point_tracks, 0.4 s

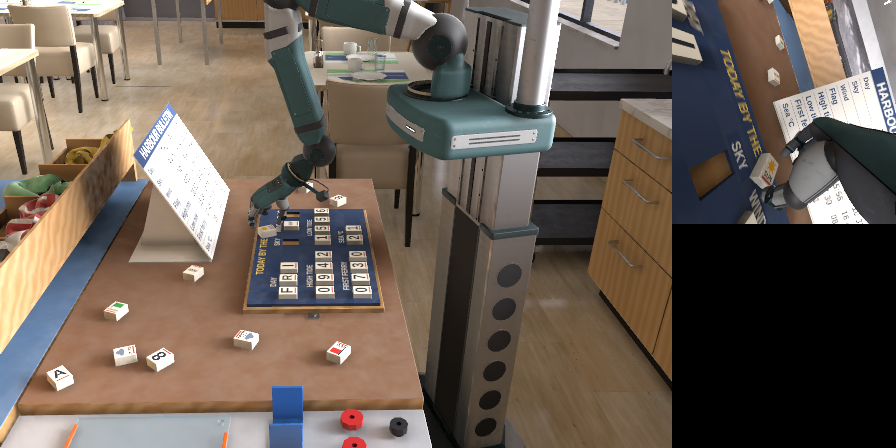R -170 -5 1570, -14 66 74, -94 13 -30, 31, tips 15 15 125, 15 79 126, 6 44 74. Base. Camera 1540, 2 -90 -44
0: (268.7, 186.7, 1.481)
1: (275.6, 219.6, 1.577)
2: (255.1, 222.4, 1.562)
3: (0.015, 0.015, 0.125)
4: (0.015, 0.079, 0.126)
5: (0.006, 0.044, 0.074)
base: (0.000, 0.000, 0.000)

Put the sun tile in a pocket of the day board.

0: (269.0, 193.1, 1.487)
1: (276.0, 225.5, 1.584)
2: (255.4, 228.3, 1.568)
